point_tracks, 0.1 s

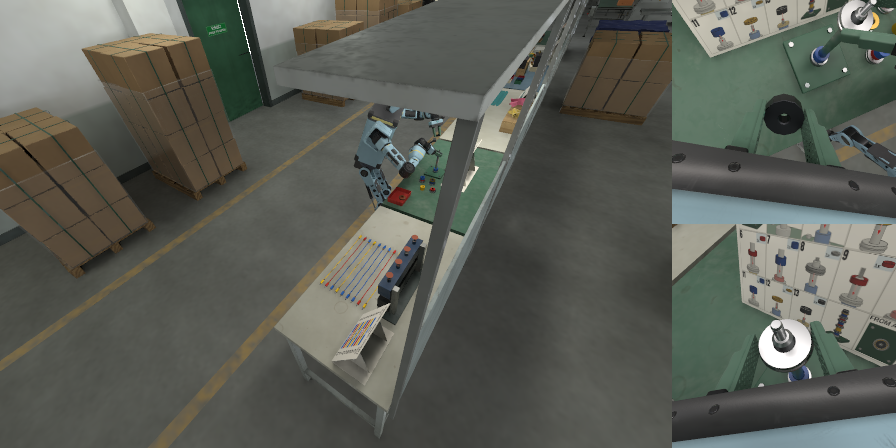R 860 -590 2341, 87 30 39, 9 68 -72, 56. L 879 -774 2431, 23 93 27, -93 29 -21, 38. Base. Camera 2272, -7 -72 -69
0: (427.2, 146.7, 2.294)
1: (436.3, 150.2, 2.368)
2: (439.5, 154.8, 2.313)
10: (434.4, 119.5, 2.398)
11: (433.4, 134.6, 2.425)
12: (439.2, 133.1, 2.437)
base: (0.000, 0.000, 0.000)

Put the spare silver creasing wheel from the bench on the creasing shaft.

0: (427.1, 147.3, 2.298)
1: (436.4, 151.1, 2.368)
2: (439.2, 155.0, 2.321)
10: (434.4, 119.5, 2.398)
11: (433.7, 134.5, 2.425)
12: (438.9, 133.1, 2.436)
